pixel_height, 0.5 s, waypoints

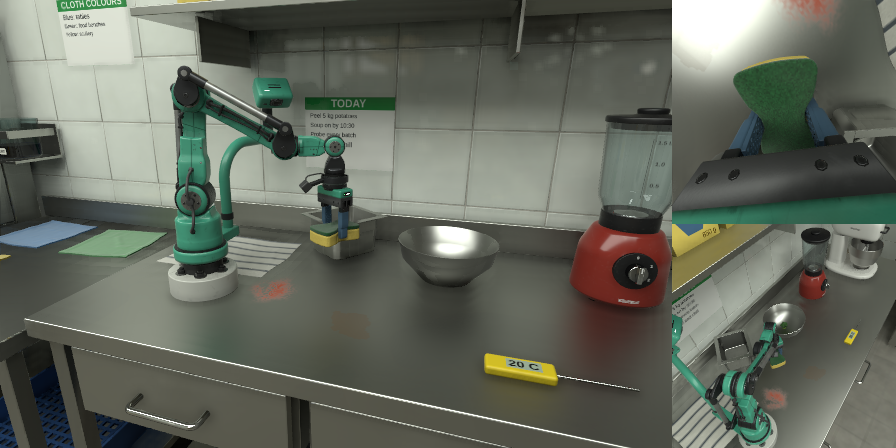R -2 275 840, 0 100 0, -64 1 77, 42. Camera 402, 0 30 95, 100 0 0

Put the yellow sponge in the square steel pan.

R340206142500506500498
